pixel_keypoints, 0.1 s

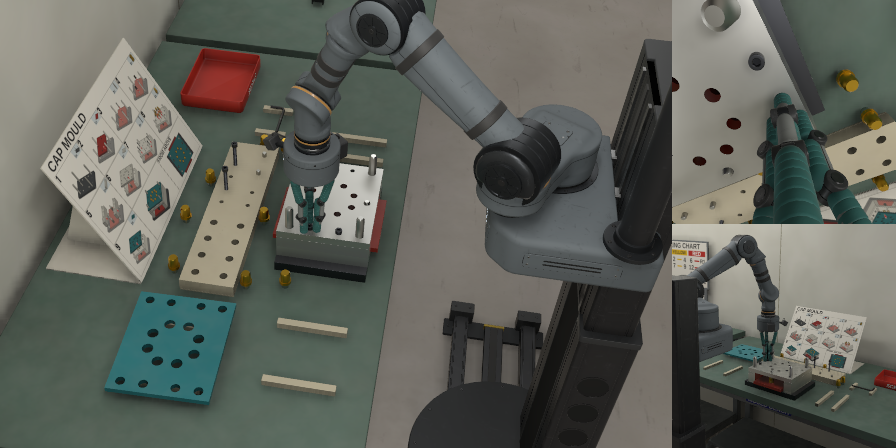R -50 0 1725, -4 71 71, 14 70 -70, 13. Base. Camera 1304, 4 -72 -70

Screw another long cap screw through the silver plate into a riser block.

R475428500475487501473508498 B500500500
